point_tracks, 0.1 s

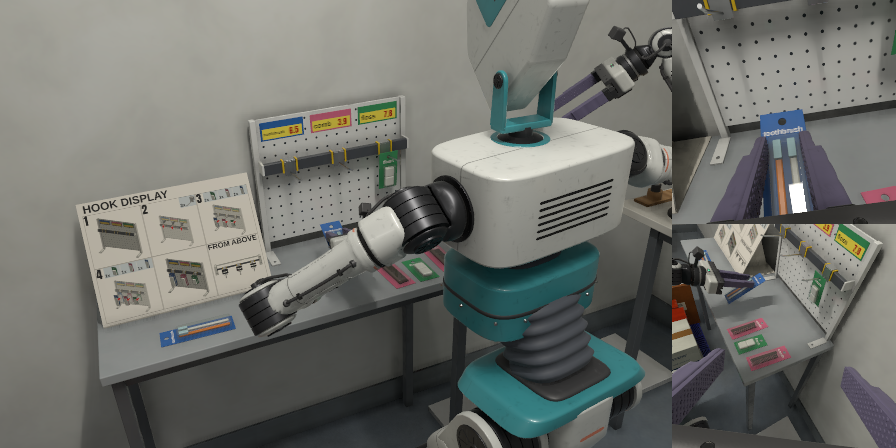R 524 -259 1359, -72 51 47, 22 -48 85, 128. L 4 28 1471, -32 -11 94, 93 -20 29, 34. Base. Camera 804, -6 -89 -45
0: (603.8, 81.9, 1.302)
1: (559.8, 124.0, 1.296)
2: (552.9, 104.1, 1.421)
10: (353.1, 240.5, 1.358)
11: (346.5, 231.7, 1.479)
12: (326.9, 236.1, 1.463)
base: (0.000, 0.000, 0.000)

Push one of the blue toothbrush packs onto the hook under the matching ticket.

0: (603.8, 81.9, 1.302)
1: (559.7, 124.0, 1.296)
2: (552.9, 104.1, 1.421)
10: (347.4, 243.0, 1.350)
11: (338.9, 227.1, 1.466)
12: (321.2, 231.0, 1.451)
